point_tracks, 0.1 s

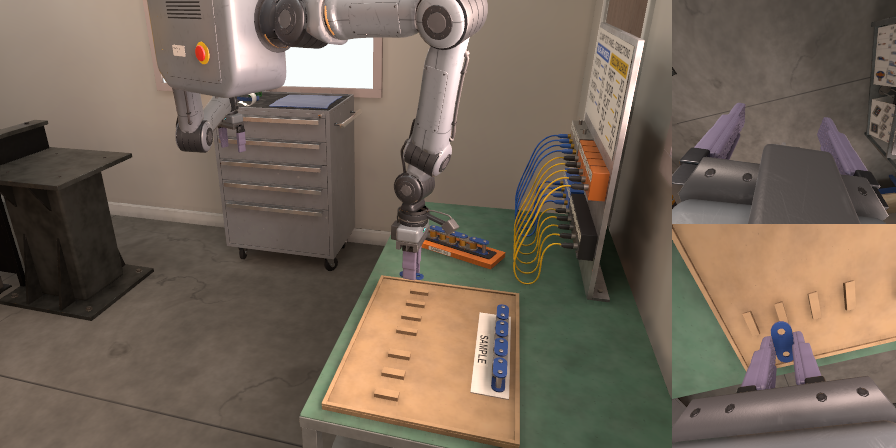R 173 107 1211, 3 91 41, -39 39 -83, 24. L -384 -290 1970, 2 91 41, 73 26 -63, 94. Base. Camera 1539, -2 -91 -41
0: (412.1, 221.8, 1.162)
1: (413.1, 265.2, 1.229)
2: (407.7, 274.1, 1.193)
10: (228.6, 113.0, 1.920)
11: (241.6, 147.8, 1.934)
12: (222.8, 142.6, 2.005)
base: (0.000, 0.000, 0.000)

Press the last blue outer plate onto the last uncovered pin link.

0: (413.7, 211.9, 1.211)
1: (413.3, 256.3, 1.268)
2: (410.7, 260.1, 1.252)
10: (228.6, 113.0, 1.921)
11: (241.6, 147.8, 1.934)
12: (222.8, 142.6, 2.005)
